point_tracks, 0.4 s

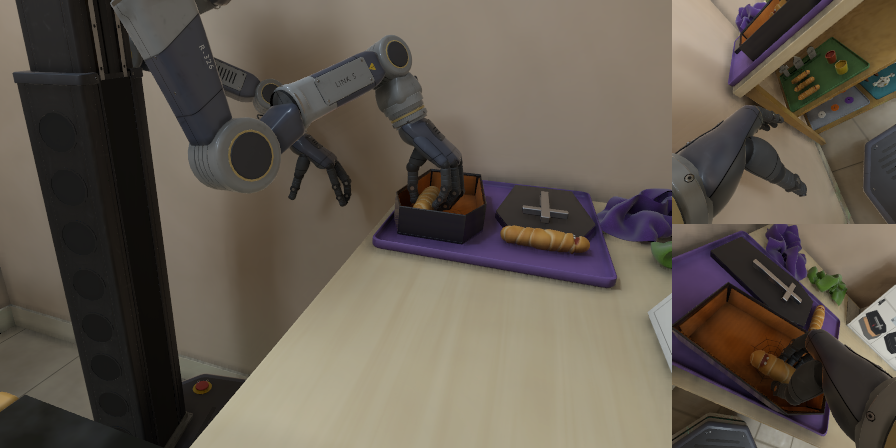R 159 -42 808, -13 90 42, 92 27 -29, 29, tips 15 24 124, 21 67 126, 4 68 125, -13 68 121, -28 66 109. L -40 -58 1043, -2 93 38, -96 -12 24, 96, tips 15 12 123, 21 -106 124, 4 -106 125, -13 -107 122, -28 -104 102. Base. Camera 1102, 2 -93 -38
0: (443.4, 129.7, 0.758)
1: (414.0, 195.0, 0.815)
2: (441.7, 202.1, 0.801)
3: (0.015, 0.024, 0.124)
4: (0.021, 0.067, 0.126)
5: (0.004, 0.068, 0.125)
6: (-0.013, 0.068, 0.121)
7: (-0.028, 0.066, 0.109)
10: (317.0, 142.8, 0.998)
11: (292.0, 193.9, 1.057)
12: (342.1, 199.4, 1.030)
13: (0.015, 0.012, 0.123)
14: (0.021, -0.106, 0.124)
15: (0.004, -0.106, 0.125)
16: (-0.013, -0.107, 0.122)
17: (-0.028, -0.104, 0.102)
base: (0.000, 0.000, 0.000)

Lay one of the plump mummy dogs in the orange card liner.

0: (442.9, 132.2, 0.761)
1: (417.8, 198.1, 0.816)
2: (436.9, 203.0, 0.806)
3: (0.016, 0.037, 0.121)
4: (0.020, 0.060, 0.124)
5: (0.005, 0.065, 0.123)
6: (-0.013, 0.066, 0.121)
